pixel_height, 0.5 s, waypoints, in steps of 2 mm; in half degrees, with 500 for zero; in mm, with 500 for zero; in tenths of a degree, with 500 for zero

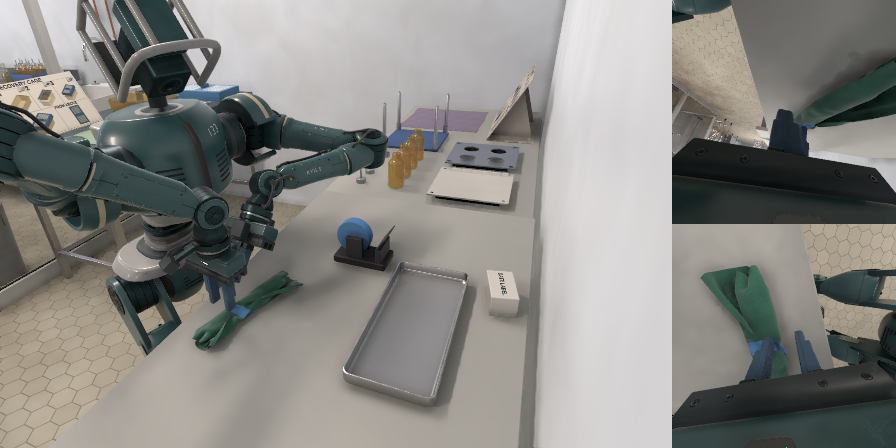R -249 526 677, -5 100 6, -85 -8 52, 31. L -238 522 750, -33 75 -58, 87 0 -49, 0. Base. Camera 1440, -2 48 88, 100 5 0

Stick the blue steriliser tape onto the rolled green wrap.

R221296461500500500500 L234275459500500500502
